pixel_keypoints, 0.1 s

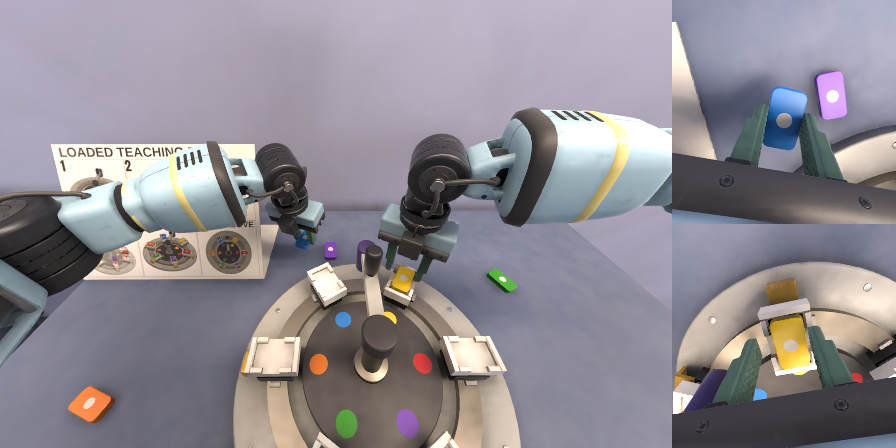R 131 84 427, 0 74 67, 88 32 -36, 46. L -75 31 545, 9 57 81, 93 25 -28, 31. Base. Head 0 41. Camera 448, 0 -75 -66

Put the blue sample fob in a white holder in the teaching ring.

R575466559542529546580547550 L450474428474533427461519440 E501500
